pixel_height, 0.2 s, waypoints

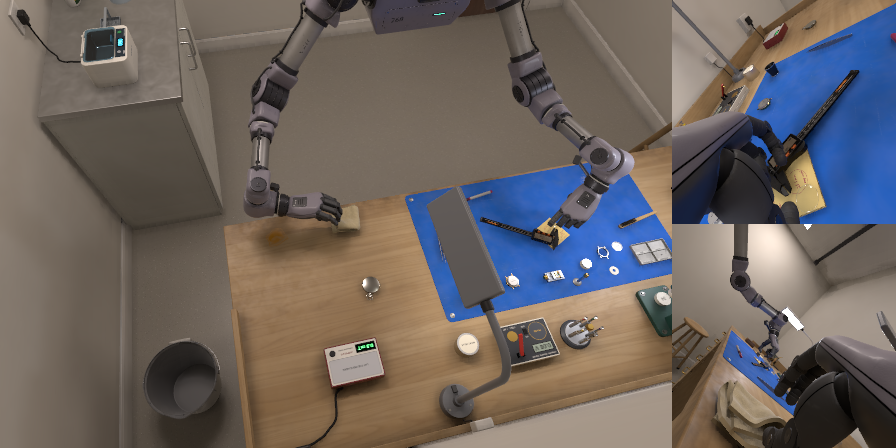R 12 1122 644, 67 73 -10, 74 -67 8, 32, tips 15 23 124, 23 70 125, 5 70 125, -13 70 122, -33 72 110. L 692 1138 645, -1 100 -1, 67 2 75, 23, tips 15 -20 108, 23 -72 109, 5 -44 74, -11 -40 66, -27 -38 59. Base. Camera 1178, 2 88 48, 100 -2 0

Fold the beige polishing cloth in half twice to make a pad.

R332217054500504500497t500499500i500499500m500499500r500500500l500500499 L557219040500500500499t500500500i500500500m500500500r500500500l500500499 B500500500
